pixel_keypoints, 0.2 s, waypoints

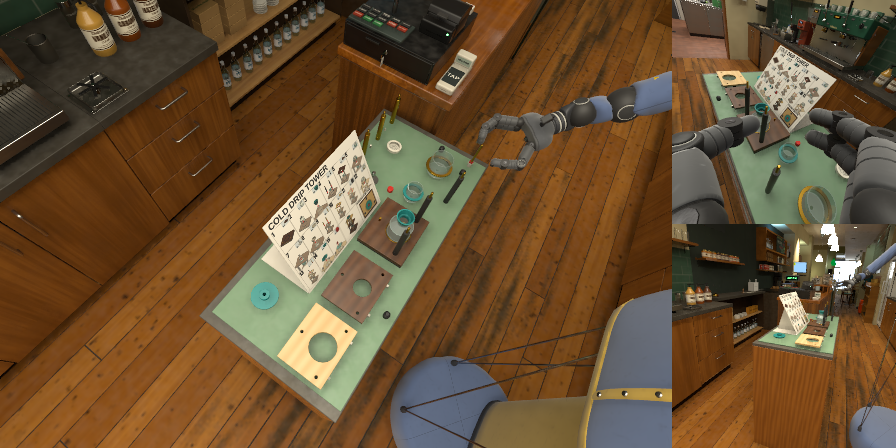R 435 -211 1005, -92 37 12, -33 -91 27, 60, tips 0 -42 167, 15 40 169, -15 40 169. Base. Camera 1910, 8 -47 -88

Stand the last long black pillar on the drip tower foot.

R682349490653403503637375495t500500500i500499499m500499499 B500500500
